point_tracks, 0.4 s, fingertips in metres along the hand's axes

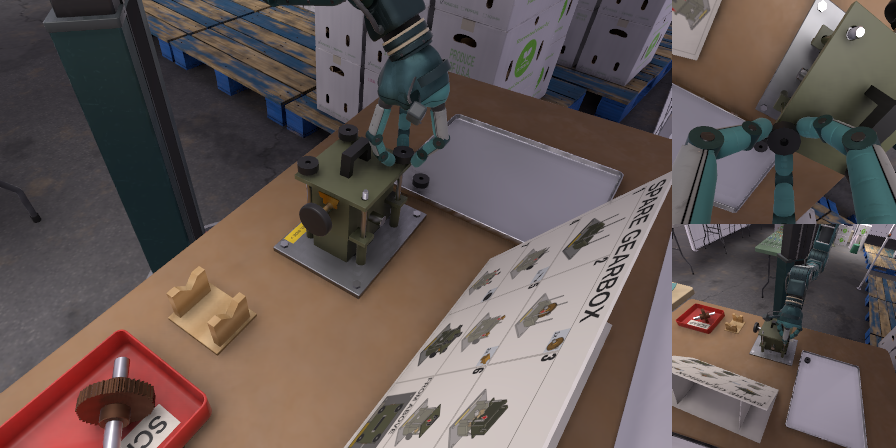R 101 -107 690, -1 71 70, -82 -40 40, 28, tips 0 -22 152, 20 12 152, -19 11 152. Base. Camera 571, 1 -71 -70
0: (412.6, 76.3, 0.606)
1: (416.8, 156.9, 0.680)
2: (388.7, 146.0, 0.699)
3 thumb: (0.000, -0.022, 0.152)
4 index: (0.020, 0.012, 0.152)
5 middle: (-0.019, 0.011, 0.152)
base: (0.000, 0.000, 0.000)

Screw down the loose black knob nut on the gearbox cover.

0: (412.7, 75.6, 0.605)
1: (421.5, 158.1, 0.677)
2: (384.4, 143.7, 0.702)
3 thumb: (0.000, -0.031, 0.152)
4 index: (0.028, 0.016, 0.152)
5 middle: (-0.026, 0.015, 0.152)
